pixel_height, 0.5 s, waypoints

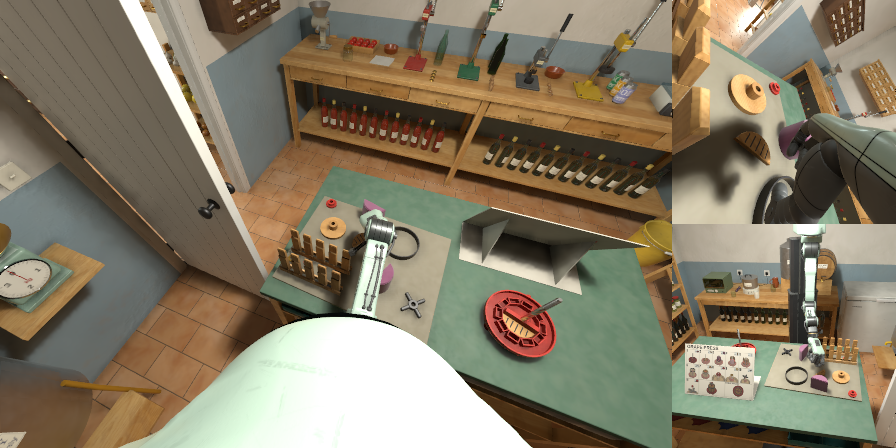R 147 808 541, 35 93 10, -28 0 96, 29, tips 22 23 129, 22 90 130, 8 53 89, -13 48 80. Base. Camera 895, 0 80 59, 100 0 0

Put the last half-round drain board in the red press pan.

R358235046506462493499t500500500i499500500m500500500r500500500 B500500500
